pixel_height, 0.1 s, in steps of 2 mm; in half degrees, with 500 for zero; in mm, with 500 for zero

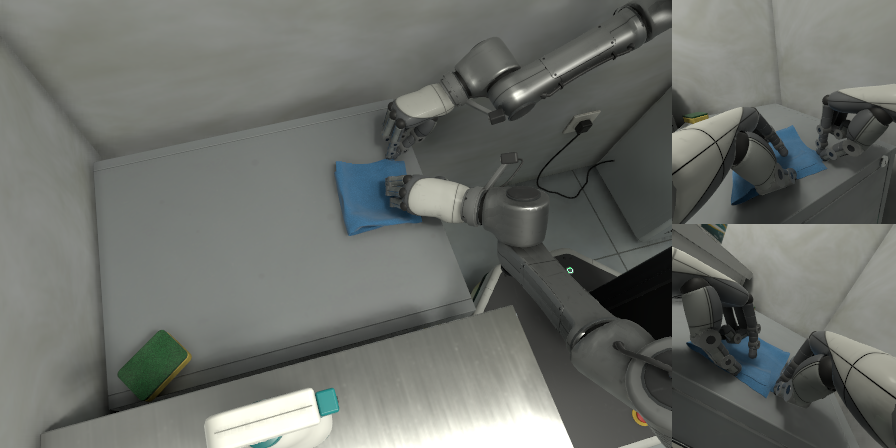R 114 777 503, -35 90 -26, -88 -41 -23, 0, tips 18 45 134, 18 55 135, 7 49 68, -11 46 61. L 126 772 431, -33 78 54, 94 34 7, 10, tips 16 -32 134, 16 -70 135, 7 -47 80, -11 -43 71. Camera 1504, 0 91 41, 100 -1 0

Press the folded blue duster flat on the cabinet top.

R392152362500500500500t503529486i506469483m500500500r500500500 L398183365499499500504t499504501i500500500m500500500r500500500
